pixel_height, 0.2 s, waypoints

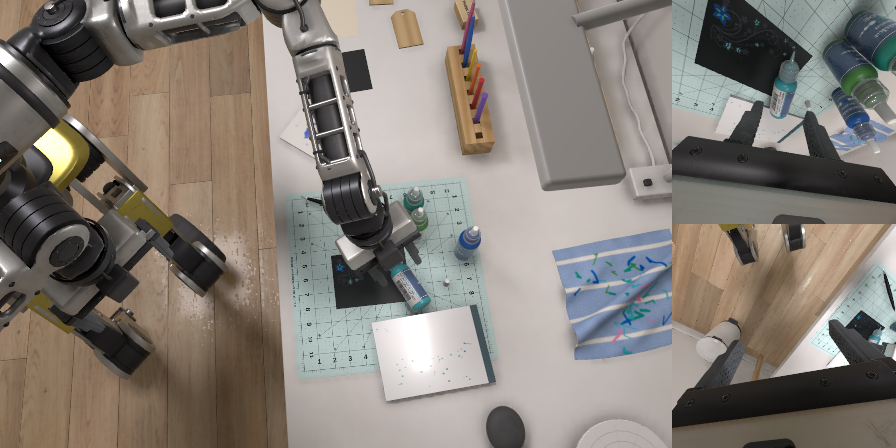R -290 707 183, 0 100 0, 64 0 77, 110. L 58 908 260, 35 92 -19, 84 -21 49, 53. Camera 990, -4 94 35, 100 4 0

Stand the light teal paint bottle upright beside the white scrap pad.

R128285283 L401272060500500501500
